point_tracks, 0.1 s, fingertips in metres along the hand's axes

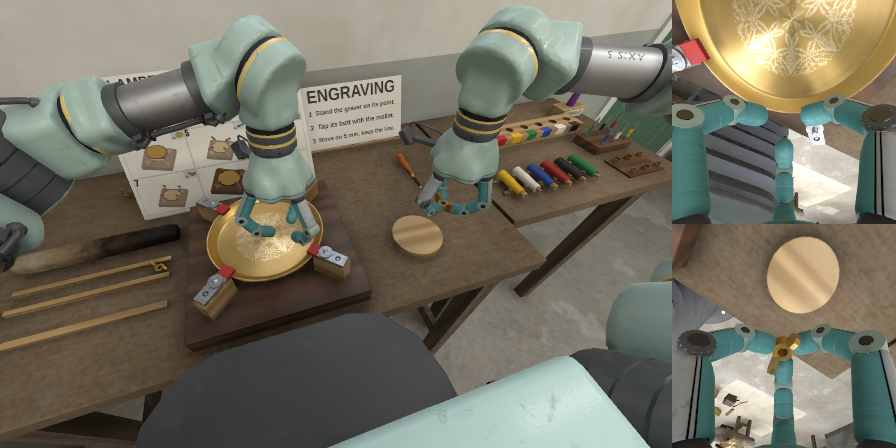R 188 -27 484, 1 66 75, 89 -35 29, 13, tips 0 -16 132, 13 7 132, -11 6 131. L -81 13 451, -1 74 67, 23 -65 72, 34, tips 0 25 133, 21 -12 133, -22 -12 133. Base. Head -17 49. Camera 1289, 0 -66 -76
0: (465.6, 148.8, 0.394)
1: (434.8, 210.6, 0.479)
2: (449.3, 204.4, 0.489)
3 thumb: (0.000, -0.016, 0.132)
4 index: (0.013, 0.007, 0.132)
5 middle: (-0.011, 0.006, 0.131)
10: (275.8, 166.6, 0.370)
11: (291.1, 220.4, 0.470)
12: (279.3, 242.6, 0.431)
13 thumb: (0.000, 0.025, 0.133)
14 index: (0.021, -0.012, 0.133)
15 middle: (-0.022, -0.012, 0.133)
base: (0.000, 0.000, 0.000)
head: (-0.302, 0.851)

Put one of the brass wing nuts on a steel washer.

0: (415.1, 162.8, 0.386)
1: (396.9, 223.0, 0.471)
2: (404.8, 217.5, 0.480)
3 thumb: (0.000, -0.011, 0.130)
4 index: (0.007, 0.001, 0.127)
5 middle: (-0.007, 0.003, 0.128)
10: (215.9, 162.2, 0.364)
11: (245.0, 216.0, 0.466)
12: (228.0, 238.5, 0.428)
14 index: (0.021, -0.012, 0.132)
15 middle: (-0.023, -0.013, 0.133)
head: (-0.300, 0.851)
